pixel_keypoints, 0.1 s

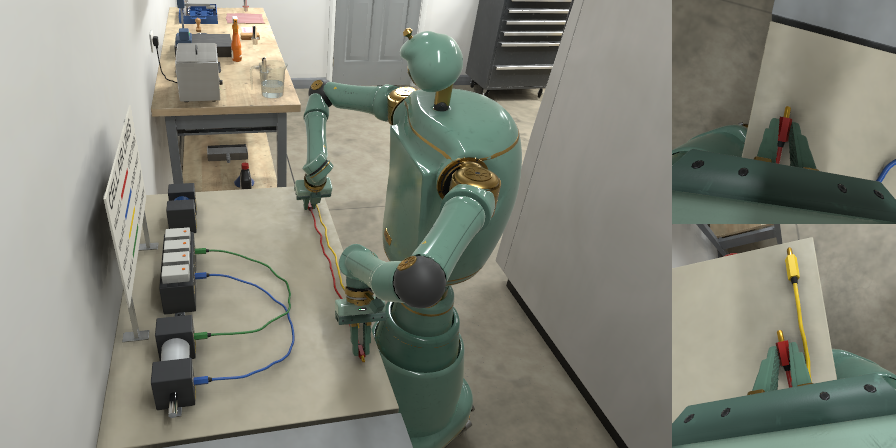R -87 -62 1779, -16 51 84, 96 -11 25, 15. L 59 295 1275, 3 98 17, -98 6 -18, 15. Base. Camera 1843, 5 -82 -57

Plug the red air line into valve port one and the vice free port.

R474431492465464491471463490 L517599494510673496519673492 B500500500
